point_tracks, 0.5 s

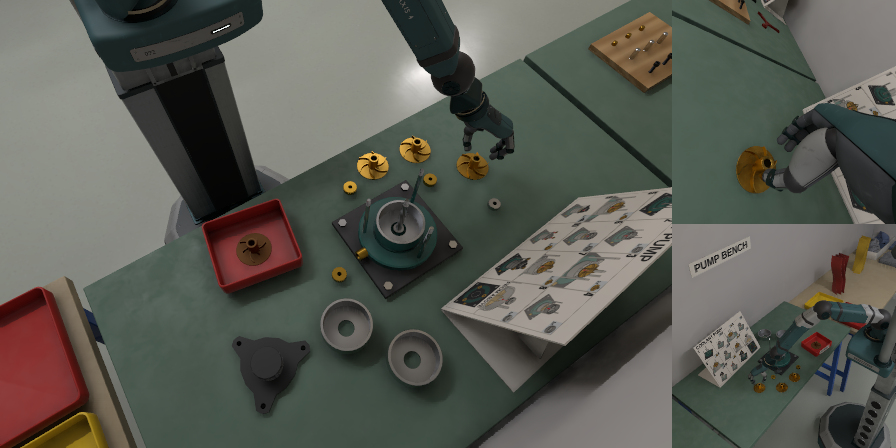R 319 -165 947, -1 45 89, 98 19 -9, 40, tips 15 19 124, 21 74 125, 4 74 125. Base. Camera 837, 0 -45 -89
0: (499.8, 110.5, 0.840)
1: (467.0, 145.4, 0.949)
2: (494.4, 150.2, 0.944)
3: (0.015, 0.019, 0.124)
4: (0.021, 0.074, 0.125)
5: (0.004, 0.074, 0.125)
base: (0.000, 0.000, 0.000)

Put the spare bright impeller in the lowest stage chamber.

0: (496.2, 118.0, 0.857)
1: (464.4, 151.5, 0.967)
2: (491.5, 156.3, 0.962)
